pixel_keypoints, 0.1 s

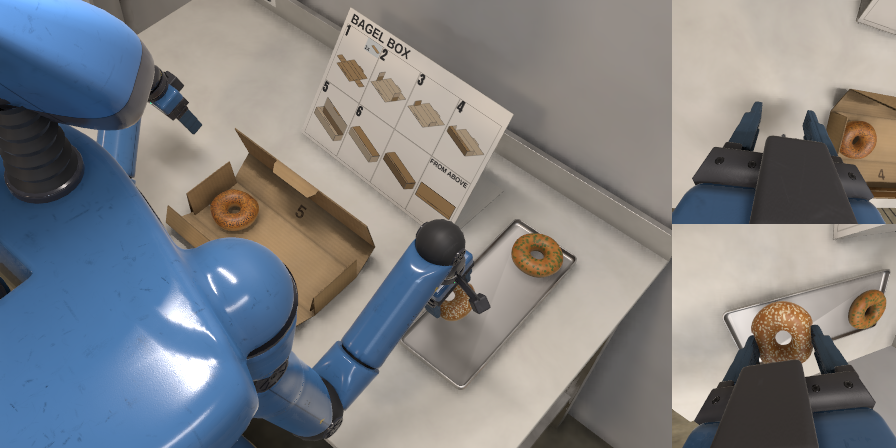R 198 121 1448, 17 41 90, 66 -73 20, 73. L -317 -220 1702, 30 36 88, 72 53 -46, 60. Base. Camera 1356, 0 -59 -81

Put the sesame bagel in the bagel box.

R586564500577627501607571500 L319298500 B500500500
